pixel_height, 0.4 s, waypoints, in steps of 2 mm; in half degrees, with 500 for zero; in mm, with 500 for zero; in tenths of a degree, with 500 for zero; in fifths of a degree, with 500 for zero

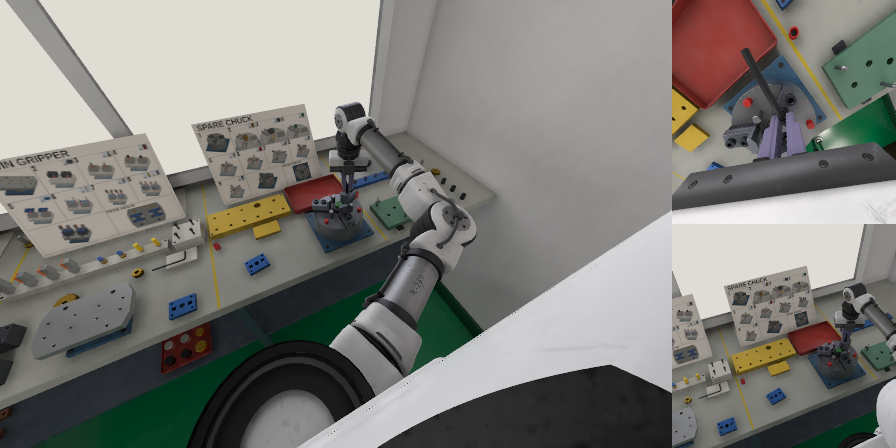R 37 474 583, 1 100 1, 100 -1 1, 9. Base. Head -26 49. Camera 1471, 0 75 66, 100 0 0

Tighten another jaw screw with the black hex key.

R346185499499477501491 B500500500
